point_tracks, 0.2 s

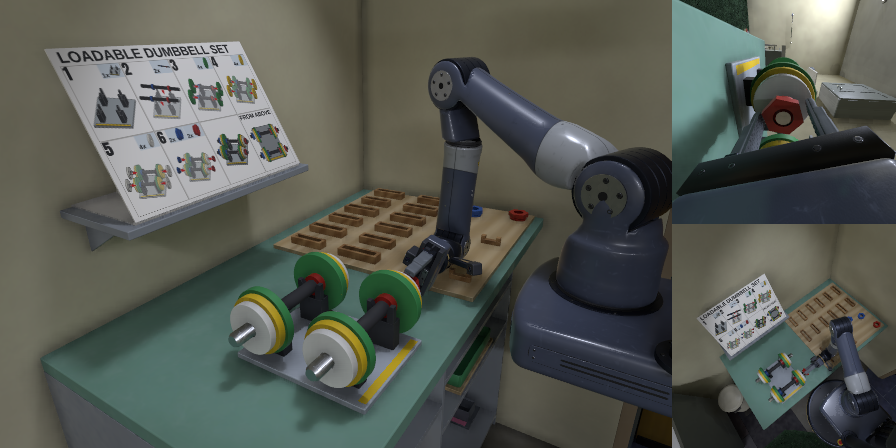R 129 113 871, -56 32 -76, 25 -81 -53, 61. Base. Camera 517, -3 -93 -37
0: (431.0, 259.4, 0.962)
1: (397.7, 300.1, 0.892)
2: (411.9, 267.4, 0.850)
base: (0.000, 0.000, 0.000)

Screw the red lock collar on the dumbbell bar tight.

0: (431.0, 259.5, 0.961)
1: (397.5, 300.4, 0.892)
2: (411.9, 267.9, 0.848)
